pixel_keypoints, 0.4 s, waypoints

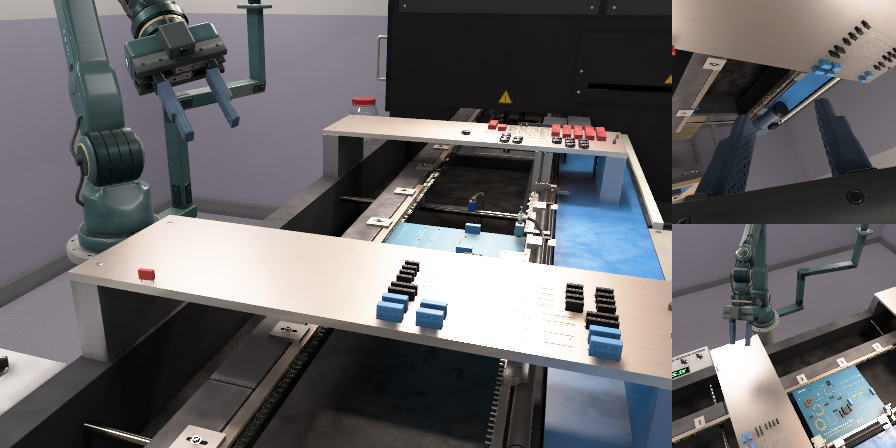R -149 -120 721, 47 85 -25, 85 -35 39, 46. Camera 1310, 0 -94 -35

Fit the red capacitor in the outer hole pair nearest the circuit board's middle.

R335248491336365459375387505
